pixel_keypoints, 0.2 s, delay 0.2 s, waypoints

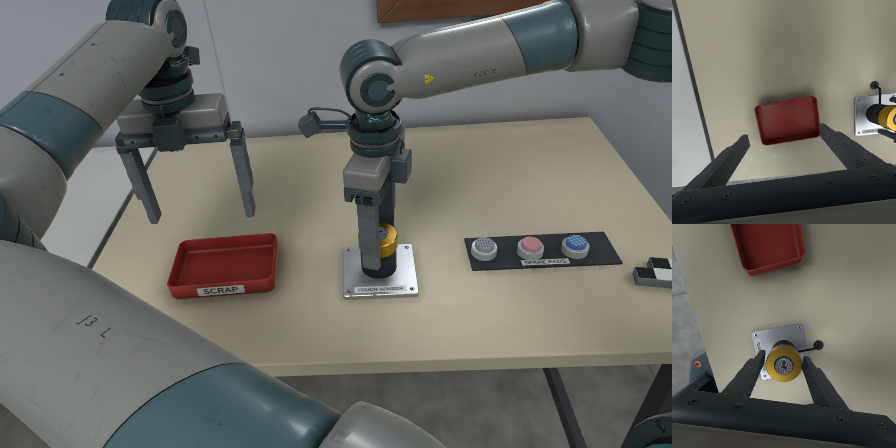R 64 29 777, 8 78 62, 34 -61 72, 68. L -194 -21 756, 8 78 62, 100 -7 -4, 128. Camera 563, -8 -78 -62

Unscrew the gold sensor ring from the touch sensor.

R539426501515542525567513477 L343368499416470500316483500
